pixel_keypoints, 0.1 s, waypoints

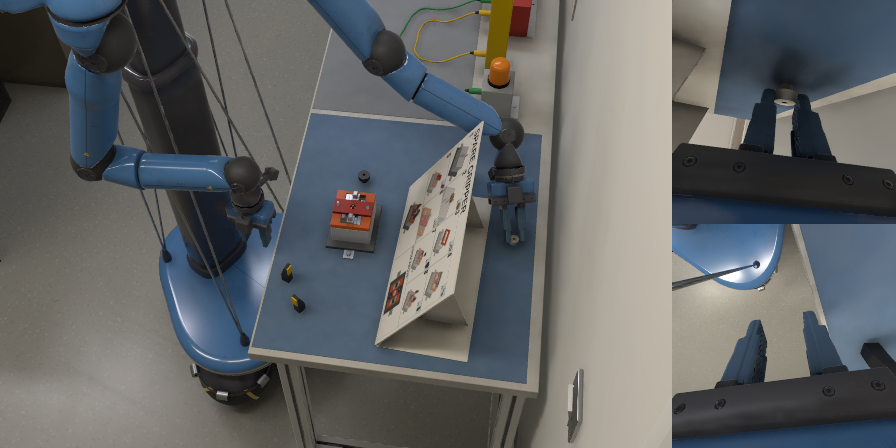R -177 28 2006, 6 57 82, 93 26 -25, 38. L 392 26 1978, 11 98 16, 99 -11 0, 20. Base. Camera 1682, -6 -57 -82

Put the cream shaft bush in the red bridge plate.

R413470500408512500432523500 L671429497680508497671510497 B500500500
